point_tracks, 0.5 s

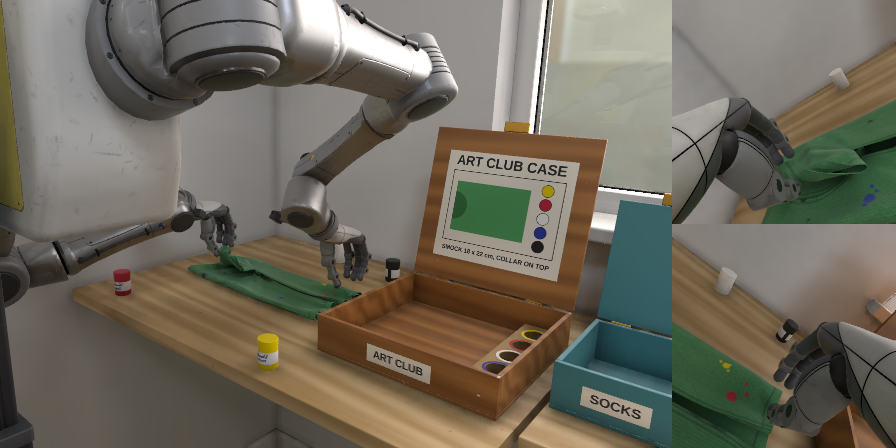R 16 112 1226, 9 92 37, 64 -34 69, 26, tips 15 29 134, 25 71 135, 7 72 135, -11 72 131. L -268 51 1362, 14 84 52, -45 53 -72, 26, tips 15 -30 135, 25 -71 136, 6 -72 135, -11 -72 132. Base. Camera 471, 2 -97 -25
0: (337.7, 223.7, 1.181)
1: (335.5, 280.3, 1.210)
2: (349.3, 271.6, 1.241)
3: (0.015, 0.029, 0.134)
4: (0.025, 0.071, 0.135)
5: (0.007, 0.072, 0.135)
6: (-0.011, 0.072, 0.131)
10: (208.3, 201.0, 1.299)
11: (215.5, 250.2, 1.345)
12: (227.1, 239.5, 1.378)
13: (0.015, -0.030, 0.135)
14: (0.025, -0.071, 0.136)
15: (0.006, -0.072, 0.135)
16: (-0.011, -0.072, 0.132)
base: (0.000, 0.000, 0.000)

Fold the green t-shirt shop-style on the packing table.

0: (333.9, 222.0, 1.191)
1: (330.2, 278.8, 1.215)
2: (343.8, 271.0, 1.248)
6: (-0.011, 0.072, 0.132)
10: (211.9, 200.5, 1.309)
11: (218.3, 250.0, 1.353)
12: (230.8, 238.6, 1.389)
13: (0.014, -0.027, 0.135)
14: (0.025, -0.075, 0.136)
15: (0.006, -0.075, 0.135)
16: (-0.011, -0.075, 0.132)
